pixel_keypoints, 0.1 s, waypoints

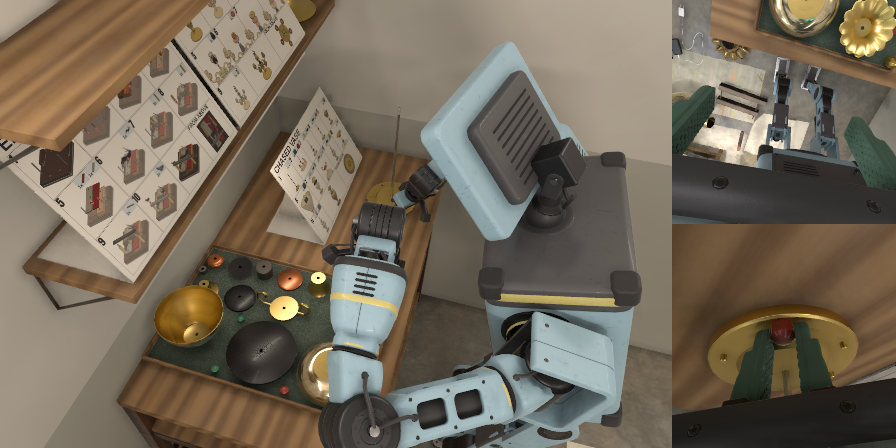R 205 -50 1728, -22 34 91, -84 41 -35, 20. L 76 142 1037, 1 67 74, 26 -72 65, 110. Base. Camera 1274, -1 -67 -74

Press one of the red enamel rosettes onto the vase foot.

R577455503566475501561479505 L542551501 B499500500
